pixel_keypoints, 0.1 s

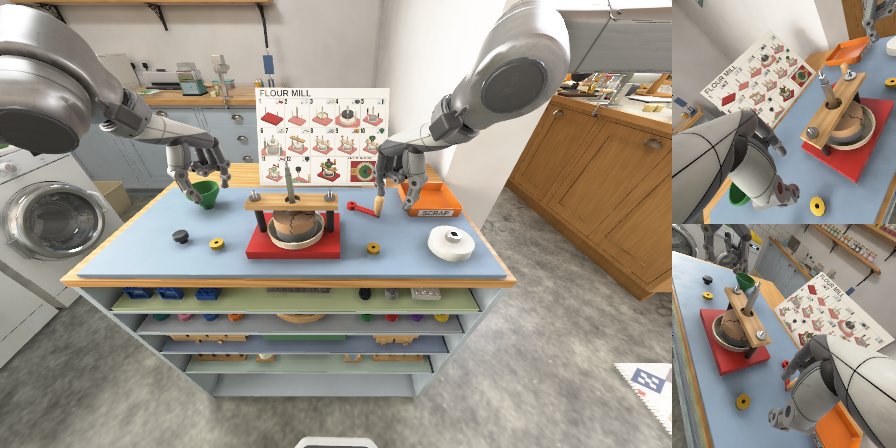R 107 -51 420, 0 77 63, -56 -53 64, 27, tips 14 20 134, 16 81 136, 7 47 80, -11 43 71. L -244 -69 437, 1 77 64, -43 57 -70, 28, tips 14 -20 134, 17 -82 135, 7 -47 80, -11 -43 71. Camera 379, 0 -77 -63

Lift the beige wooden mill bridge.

R568359500566467496546449504t500500500i500500500m500500500r500500499 L349327472366439474385422479t500500500m500500500r500500499
